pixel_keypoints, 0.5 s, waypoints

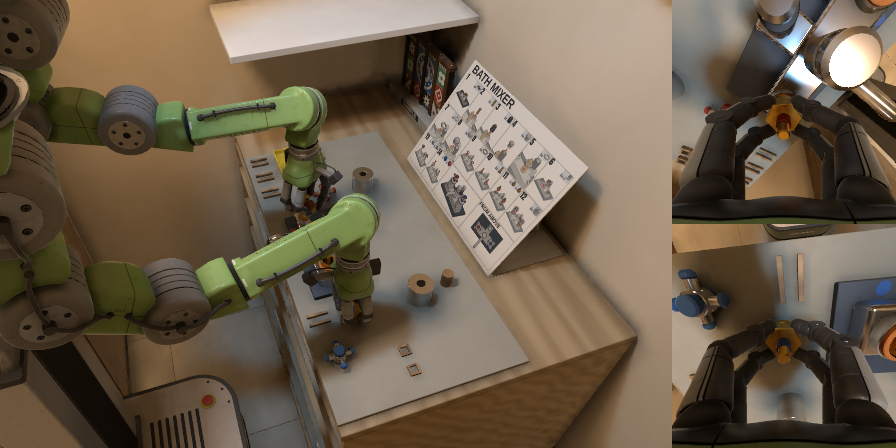R 29 169 1037, 0 69 72, -26 -69 67, 15, tips 18 -15 146, 18 16 146, -18 15 146, -18 -16 146. L -64 -40 1161, 0 69 72, -61 57 -55, 16, tips 19 14 145, 18 -17 145, -18 -15 145, -18 16 145. Base. Camera 896, 0 -69 -72

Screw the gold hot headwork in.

R515569499515632504512620494t498526486i503459474m503461476r503539475 L468409499466470508475472490t499469481i500547466m500543469r500455467 B500501500
